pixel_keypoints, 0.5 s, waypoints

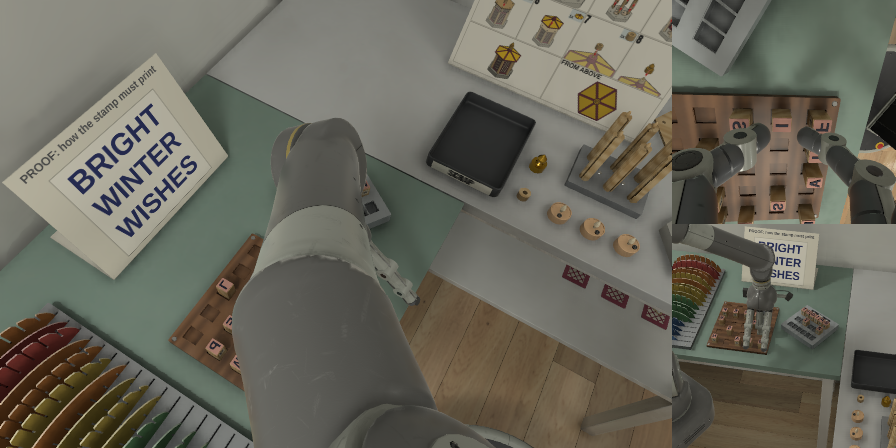R -12 83 746, 1 52 85, 86 43 -28, 25, tips 0 -25 176, 30 125 157, 0 23 178, -30 125 157. Camera 749, 5 -49 -87

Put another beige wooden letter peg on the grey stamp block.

R489531530478575527505598525t500500500i500501500m500500500r500500500
